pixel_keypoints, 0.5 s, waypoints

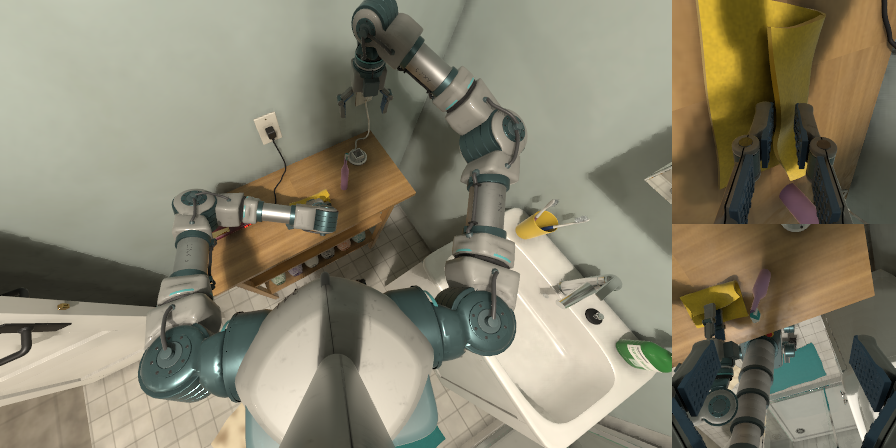R 71 -293 659, 0 36 93, 99 -13 5, 96. L -86 -64 895, -26 -24 94, -32 -89 -31, 16. Base. Head -8 69. Camera 1665, 0 -36 -93

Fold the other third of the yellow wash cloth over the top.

R531269500504336500547329500 L484478451476463462483486463
